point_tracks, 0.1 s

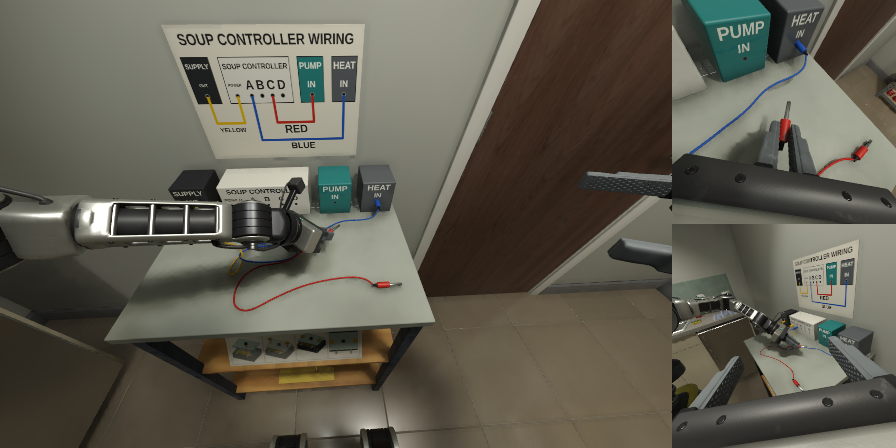R 299 -14 243, -89 -20 40, 43 -65 62, 110. L -26 23 537, 53 12 84, 74 43 -52, 13. Base. Camera 1307, 0 -71 -70
0: (801.3, 234.2, 0.195)
1: (634.4, 254.2, 0.203)
2: (592.7, 178.2, 0.284)
10: (289.2, 227.5, 0.436)
11: (329.2, 235.7, 0.528)
12: (319.5, 229.6, 0.546)
base: (0.000, 0.000, 0.000)

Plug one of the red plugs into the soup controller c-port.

0: (801.3, 234.3, 0.195)
1: (634.3, 254.2, 0.203)
2: (592.6, 178.2, 0.284)
10: (278.5, 225.6, 0.442)
11: (314.6, 229.9, 0.544)
12: (308.2, 227.1, 0.553)
